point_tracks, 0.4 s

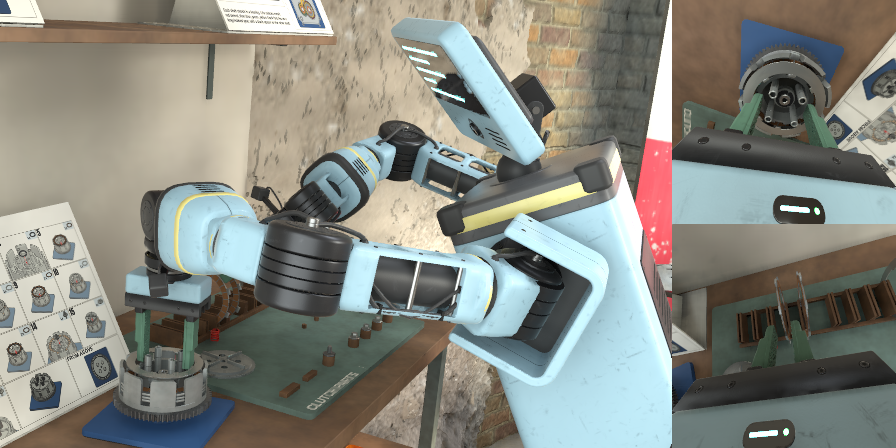R -188 89 1580, -70 56 44, 42 -18 89, 21. L -244 188 1253, -9 97 24, -97 -14 19, 58. Base. Camera 602, 9 -97 -24
0: (275.5, 235.6, 1.526)
1: (225.0, 274.7, 1.561)
2: (236.9, 269.5, 1.598)
10: (168.3, 274.5, 1.225)
11: (139.4, 349.8, 1.261)
12: (190.2, 358.7, 1.246)
base: (0.000, 0.000, 0.000)

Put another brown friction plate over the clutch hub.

0: (270.3, 240.2, 1.532)
1: (220.6, 278.9, 1.569)
2: (231.4, 274.1, 1.602)
10: (167.6, 276.1, 1.226)
11: (136.6, 351.0, 1.262)
12: (191.5, 360.5, 1.246)
